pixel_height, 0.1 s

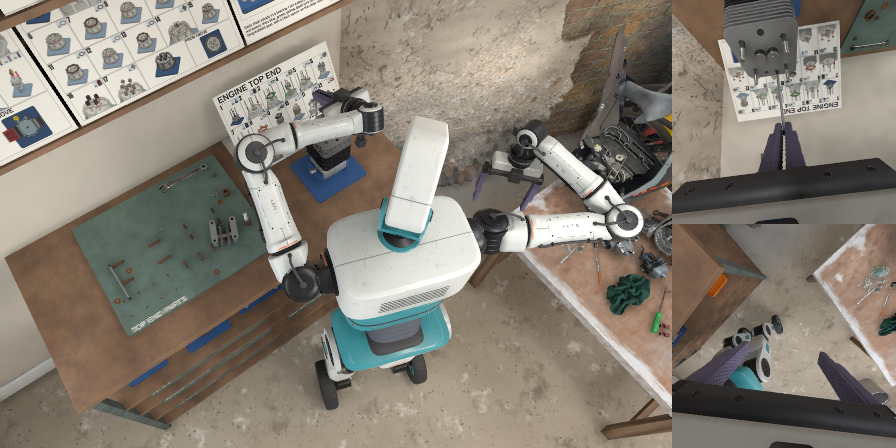R 504 1286 727, -5 98 -20, 97 0 -24, 128. L -28 1108 961, -51 50 70, -81 0 -59, 6. Base. Camera 1465, 2 89 45, 100 -2 0

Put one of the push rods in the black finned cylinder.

L318095354500500500495 B500500500
